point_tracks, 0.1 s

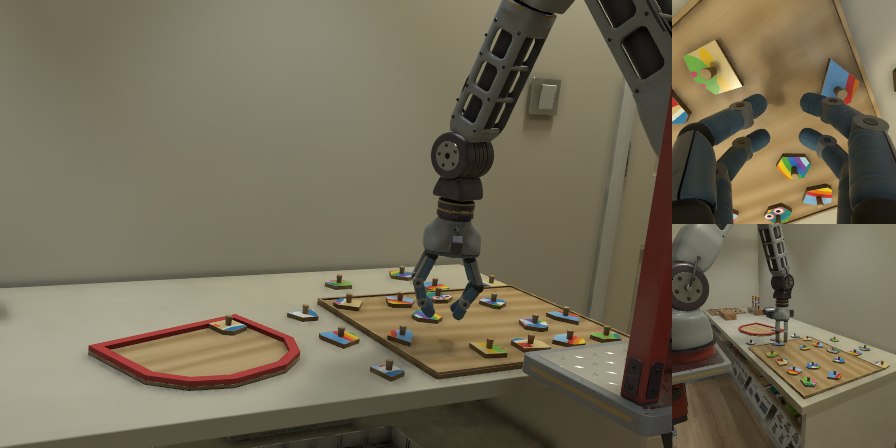R 176 136 1475, -10 97 20, -99 -10 1, 28, tips 18 -22 147, 18 22 147, -18 22 147, -18 -22 147. Camera 478, 9 -98 -20
0: (451.3, 234.6, 1.450)
1: (456.8, 307.0, 1.474)
2: (427.7, 304.1, 1.475)
3: (0.018, -0.022, 0.147)
4: (0.018, 0.022, 0.147)
5: (-0.018, 0.022, 0.147)
6: (-0.018, -0.022, 0.147)

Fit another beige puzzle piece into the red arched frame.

0: (492.5, 236.9, 1.460)
1: (497.4, 308.0, 1.488)
2: (469.6, 306.9, 1.480)
